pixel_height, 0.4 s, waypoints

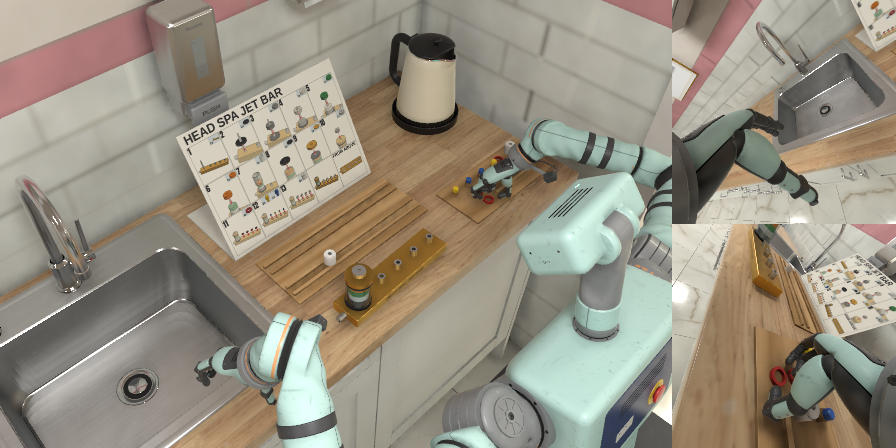R 353 1107 1109, -5 100 -1, -100 -5 -8, 23, tips 13 15 90, 14 63 91, 5 37 63. L -147 846 470, -1 100 0, 93 1 -38, 81, tips 13 10 103, 18 -89 104, 3 -90 105. Base. Camera 1118, -1 73 68, 100 1 0

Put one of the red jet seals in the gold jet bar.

R488200002500500500501t500500500i500500500m500500499 L239386273 B500500500
